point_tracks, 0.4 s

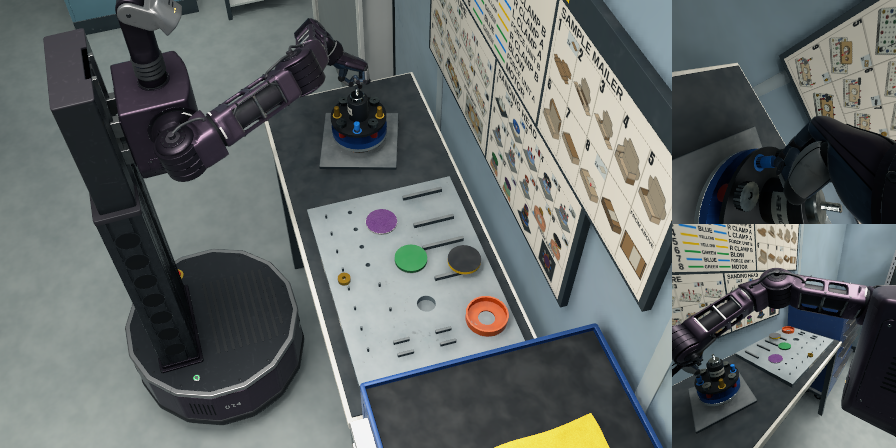R 56 -345 2110, 17 84 52, 95 -27 13, 0, tips 18 37 68, 14 41 105, 5 37 63, -9 34 56, -19 33 51. Base. Camera 1577, -7 -62 -78
0: (349.6, 44.8, 2.048)
1: (353.2, 90.1, 2.109)
2: (360.6, 88.2, 2.112)
3: (0.018, 0.037, 0.068)
4: (0.014, 0.041, 0.105)
5: (0.005, 0.037, 0.063)
6: (-0.009, 0.034, 0.056)
7: (-0.019, 0.033, 0.051)
base: (0.000, 0.000, 0.000)

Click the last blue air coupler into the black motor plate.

0: (350.8, 42.9, 2.046)
1: (354.1, 88.5, 2.106)
2: (361.5, 86.6, 2.109)
4: (0.014, 0.040, 0.104)
6: (-0.009, 0.034, 0.055)
